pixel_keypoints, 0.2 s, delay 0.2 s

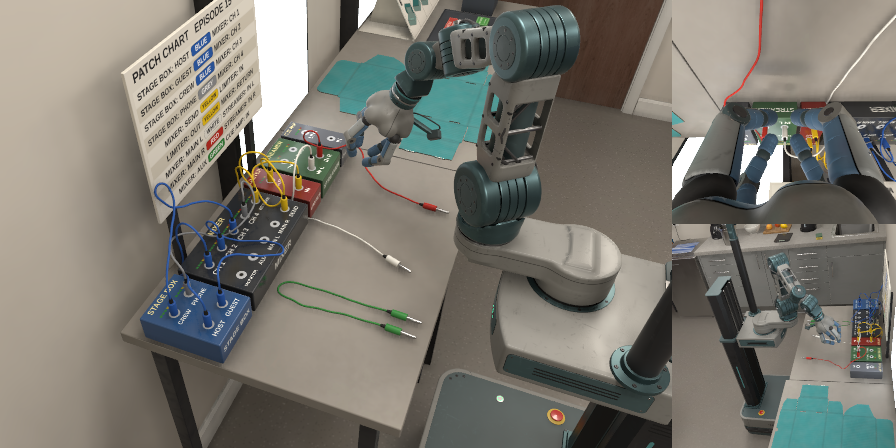R 59 -157 1296, -43 54 72, -84 6 -55, 31, tips 0 -25 157, 25 0 157, 0 25 157, -25 0 158. Base. Camera 1758, 2 -73 -68

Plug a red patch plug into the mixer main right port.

R555324498553389495529394499t500500500i500500500m500500500r500500500 B500500500
